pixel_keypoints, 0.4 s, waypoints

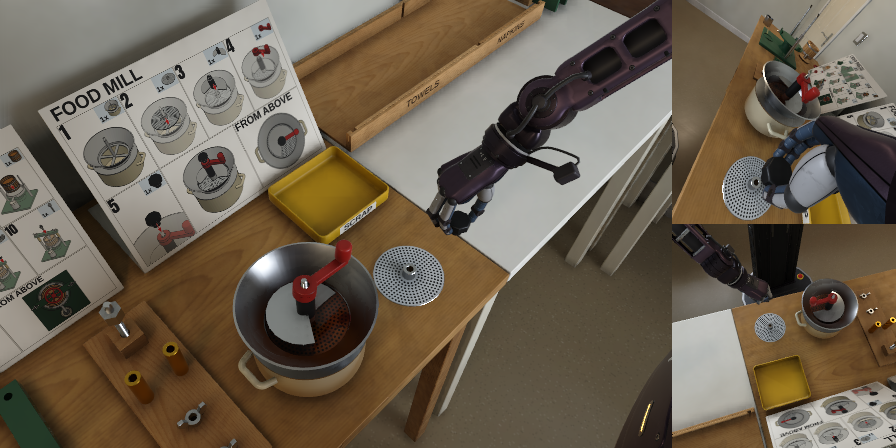R 174 -5 802, 1 61 79, -94 27 -20, 28, tips 12 18 105, 20 58 105, 5 58 105, -8 36 47, -18 35 43. Base. Camera 804, 0 -61 -79

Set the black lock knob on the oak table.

R654424565648504552626504564t503528491i498487496m500487495r500499501l500500501 B500500500
